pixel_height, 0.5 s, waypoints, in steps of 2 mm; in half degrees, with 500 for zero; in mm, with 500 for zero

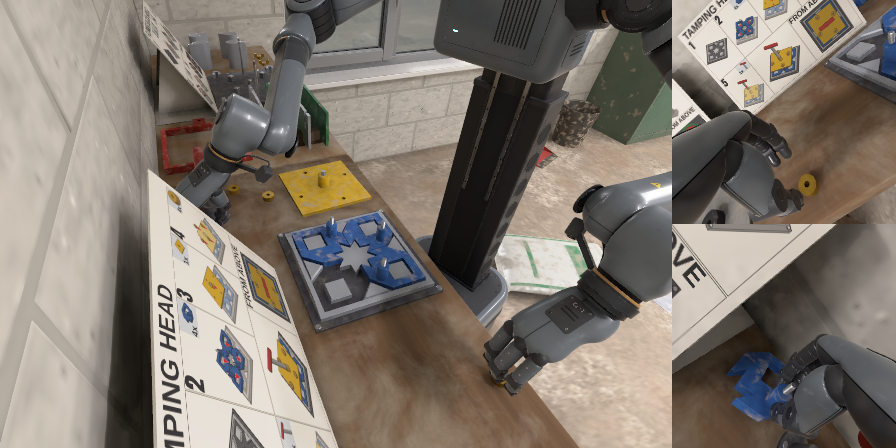R -232 481 533, -2 98 19, -85 9 -52, 12, tips 16 32 122, 25 64 125, 6 58 124, -13 56 121. L 260 474 261, 0 100 0, 93 0 37, 39, tips 16 -19 124, 26 -74 124, 6 -74 125, -15 -74 121. Camera 1324, 2 66 75, 100 -2 0

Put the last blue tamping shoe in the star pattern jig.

R254197443500499500488t503522492i499483493m500491496r500500500 L515357425500500500499t500500500i500500500m500500500r500500500
